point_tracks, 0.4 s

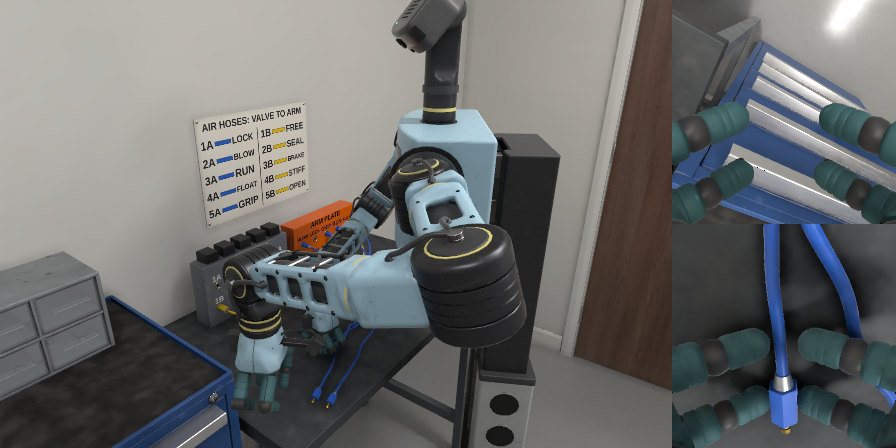R -34 319 1191, 2 93 37, 67 26 -69, 13, tips 19 -14 108, 19 15 108, -19 15 108, -19 -15 108. L -104 271 727, 2 93 38, -16 37 -91, 33, tips 19 25 110, 19 -25 110, -19 -25 110, -19 25 109. Base. Camera 1549, -2 -93 -37
0: (320.0, 309.3, 1.147)
1: (317.1, 347.8, 1.202)
2: (325.7, 353.7, 1.179)
3: (0.019, -0.014, 0.108)
4: (0.019, 0.015, 0.108)
5: (-0.019, 0.015, 0.108)
6: (-0.019, -0.015, 0.108)
10: (260.5, 334.6, 0.682)
11: (261.5, 413.5, 0.703)
12: (271.8, 388.4, 0.752)
13: (0.019, 0.025, 0.110)
14: (0.019, -0.025, 0.110)
15: (-0.019, -0.025, 0.110)
16: (-0.019, 0.025, 0.109)
base: (0.000, 0.000, 0.000)

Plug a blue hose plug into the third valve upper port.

0: (320.3, 310.4, 1.149)
1: (319.0, 349.9, 1.200)
2: (324.4, 353.6, 1.186)
3: (0.019, -0.008, 0.109)
4: (0.019, 0.008, 0.109)
5: (-0.019, 0.015, 0.109)
6: (-0.019, -0.016, 0.109)
10: (260.3, 334.4, 0.682)
11: (261.3, 413.4, 0.703)
12: (271.6, 388.3, 0.752)
16: (-0.019, 0.025, 0.110)
